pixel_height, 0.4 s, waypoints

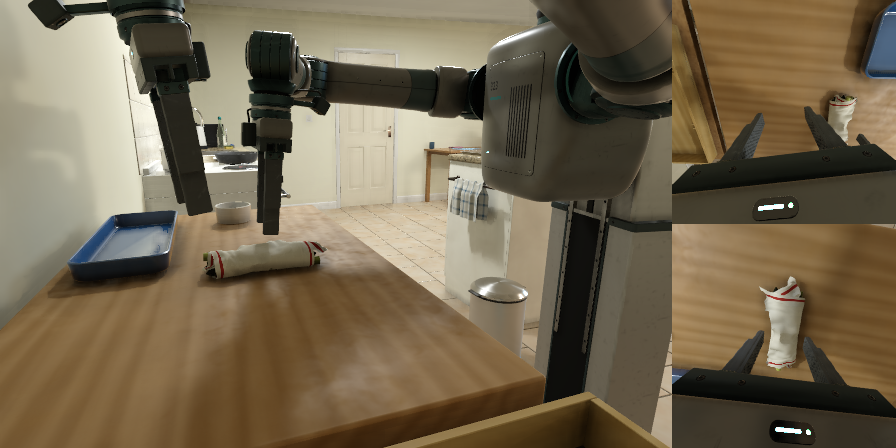R -118 155 648, -9 100 -2, 30 0 -96, 73. L -164 76 442, 11 99 4, -47 1 88, 76. Base. Camera 235, 0 24 97, 100 2 0

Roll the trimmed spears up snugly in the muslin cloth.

R281219080493500522508 L178206134506513486506 B500500500
